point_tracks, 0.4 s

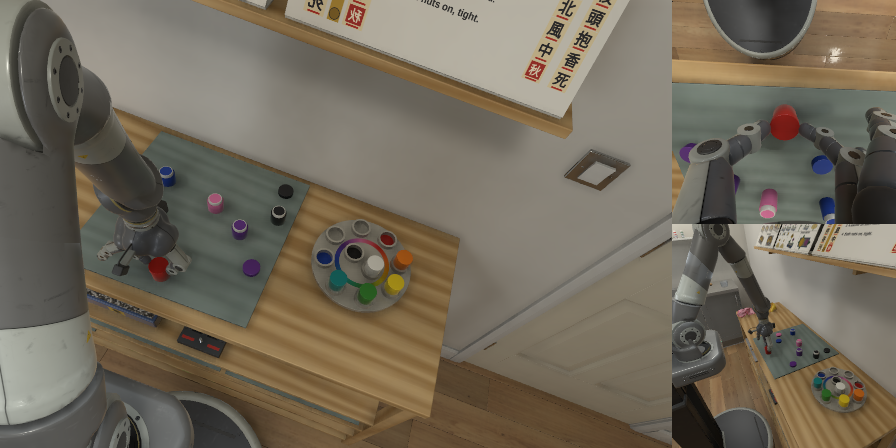R -387 84 901, -19 54 82, -94 -35 2, 37, tips 0 -30 175, 30 110 168, 0 30 178, -30 110 168. Base. Camera 926, 19 -53 -82
0: (147.0, 233.3, 0.802)
1: (169.7, 266.3, 0.901)
2: (145.2, 256.9, 0.902)
3: (0.000, -0.030, 0.175)
4: (0.030, 0.110, 0.168)
5: (0.000, 0.030, 0.178)
6: (-0.030, 0.110, 0.168)
base: (0.000, 0.000, 0.000)

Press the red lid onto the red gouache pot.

0: (147.3, 234.0, 0.805)
1: (166.7, 265.7, 0.903)
2: (148.5, 258.7, 0.904)
3: (0.000, -0.025, 0.174)
4: (0.030, 0.104, 0.172)
5: (0.000, 0.023, 0.177)
6: (-0.030, 0.104, 0.172)
